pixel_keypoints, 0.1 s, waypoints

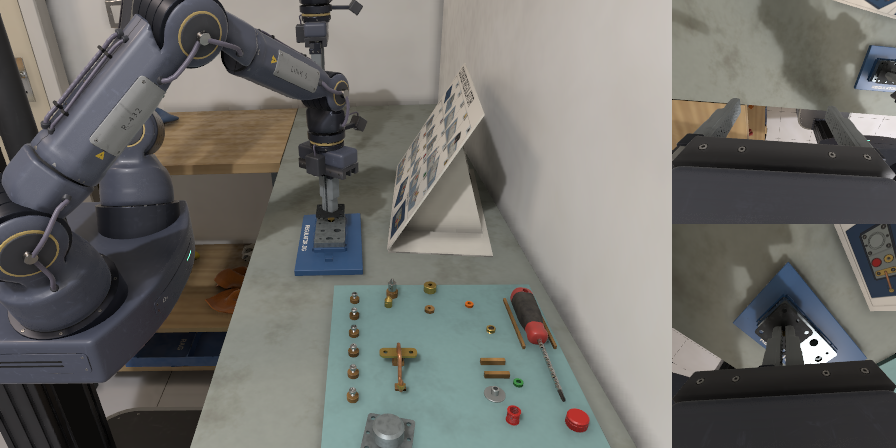R -12 -39 1002, 4 88 47, 76 28 -58, 4. L -38 -335 1157, 4 88 47, -2 47 -88, 110. Base. Camera 1350, -4 -88 -47

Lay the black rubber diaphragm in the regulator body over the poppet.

R491387502491471500497475503 L479196499481289499484271499 B500501500
